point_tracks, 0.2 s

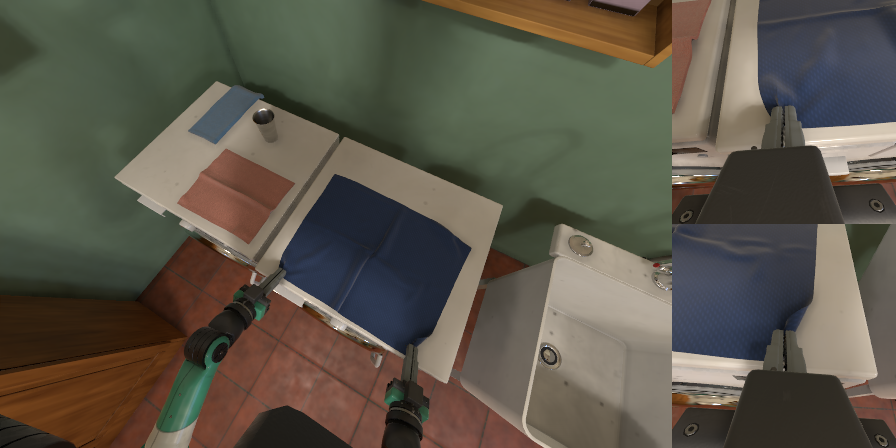R 194 324 570, 38 -41 83, 87 45 -17, 1. L -160 142 643, 38 -41 83, 87 45 -18, 2. Base. Camera 669, 0 -36 -93
0: (405.4, 400.8, 0.471)
1: (407.2, 348.0, 0.572)
2: (415.0, 352.7, 0.569)
10: (250.2, 301.9, 0.544)
11: (282.4, 274.3, 0.641)
12: (276.2, 270.6, 0.645)
base: (0.000, 0.000, 0.000)

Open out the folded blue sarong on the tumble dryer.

0: (405.6, 400.6, 0.471)
1: (407.3, 347.9, 0.572)
2: (415.1, 352.5, 0.569)
10: (250.3, 301.7, 0.544)
11: (282.3, 274.0, 0.641)
12: (276.4, 270.5, 0.645)
